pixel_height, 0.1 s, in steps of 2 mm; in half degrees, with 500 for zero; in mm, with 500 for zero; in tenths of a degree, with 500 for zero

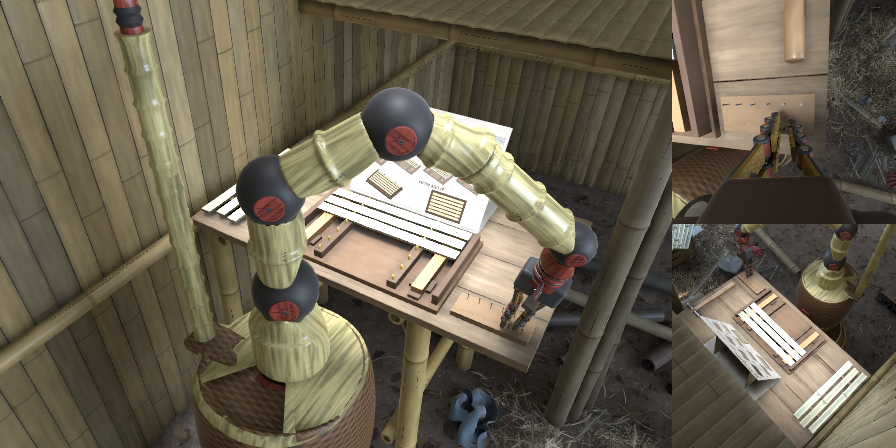R 376 888 809, -15 96 22, 81 25 -52, 11. Base. Camera 1713, -1 61 80, 100 2 0

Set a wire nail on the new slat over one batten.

R512318412500500500489 B500500500
